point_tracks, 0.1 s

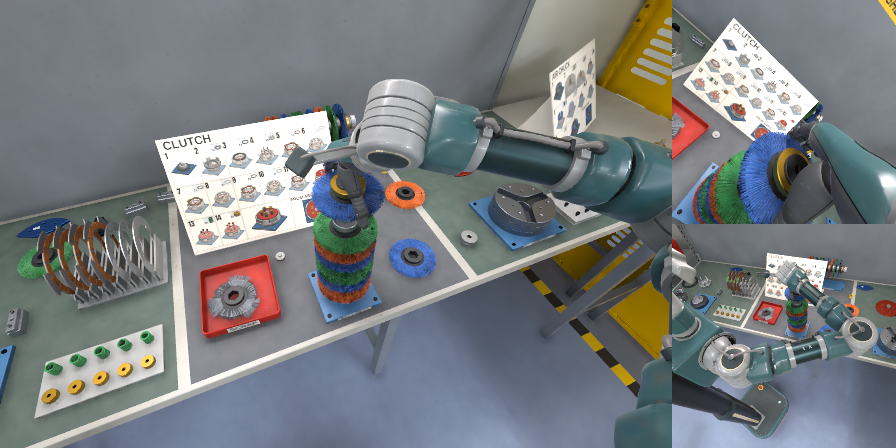R 17 -50 536, 4 62 78, -36 -72 59, 96, tips 15 -21 118, 22 114 120, 5 113 122, -12 108 121, -28 102 103. Base. Head -3 49. Camera 691, 0 -66 -75
0: (343.6, 134.6, 0.442)
1: (358.9, 218.1, 0.502)
2: (332.7, 172.4, 0.570)
3: (0.015, -0.021, 0.118)
4: (0.022, 0.114, 0.120)
5: (0.005, 0.113, 0.122)
6: (-0.012, 0.108, 0.121)
7: (-0.028, 0.102, 0.103)
base: (0.000, 0.000, 0.000)
head: (-0.060, 0.849)

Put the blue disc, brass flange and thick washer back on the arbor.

0: (343.3, 135.3, 0.443)
1: (358.7, 218.5, 0.503)
2: (332.5, 172.8, 0.571)
3: (0.013, -0.013, 0.120)
4: (0.020, 0.100, 0.124)
5: (0.005, 0.109, 0.122)
6: (-0.011, 0.102, 0.123)
7: (-0.028, 0.104, 0.102)
